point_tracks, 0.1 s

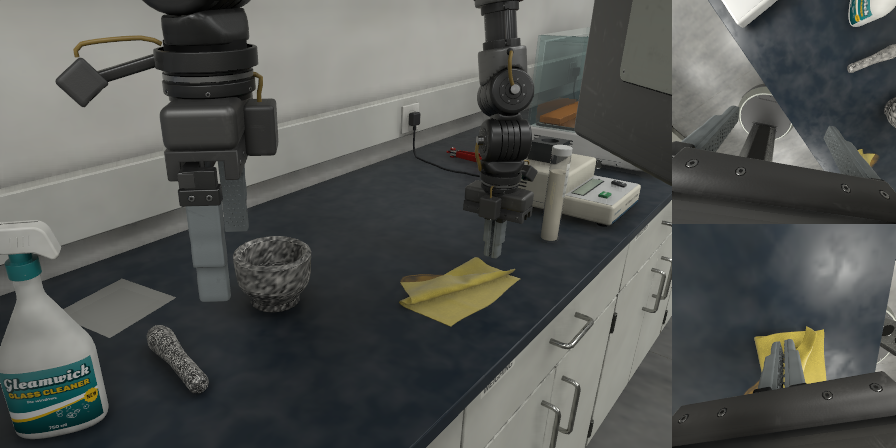R 291 48 1025, 1 92 39, 78 23 -58, 4. L -87 18 437, 1 92 39, -4 -39 92, 110. Camera 1293, -1 -92 -39
0: (498.2, 187.7, 0.978)
1: (485.6, 247.0, 1.032)
2: (497.8, 250.4, 1.018)
10: (209.6, 92.0, 0.390)
11: (235.5, 214.5, 0.496)
12: (211.9, 286.2, 0.377)

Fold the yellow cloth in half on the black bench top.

0: (490.2, 196.8, 0.995)
1: (479.1, 255.1, 1.048)
2: (492.5, 258.6, 1.032)
10: (210.0, 91.7, 0.391)
11: (235.7, 214.1, 0.497)
12: (212.3, 285.5, 0.378)
